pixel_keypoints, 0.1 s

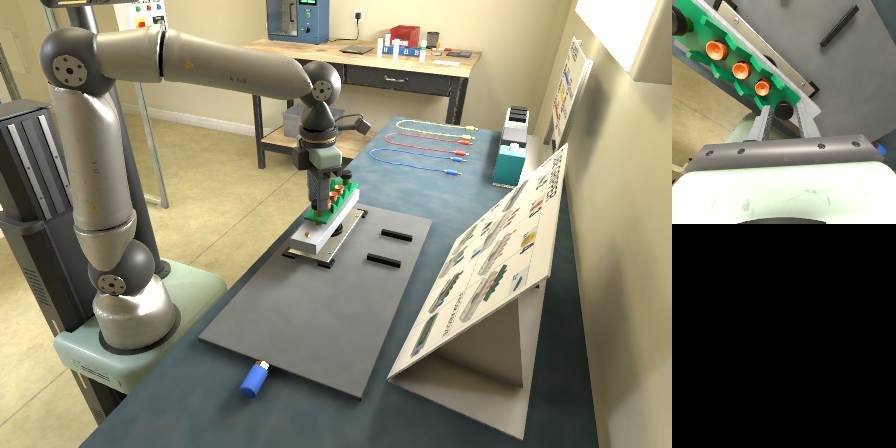R -36 -47 822, -3 84 54, 42 50 -76, 36. Camera 529, 2 -84 -54

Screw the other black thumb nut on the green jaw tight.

R481378500473455495491471505
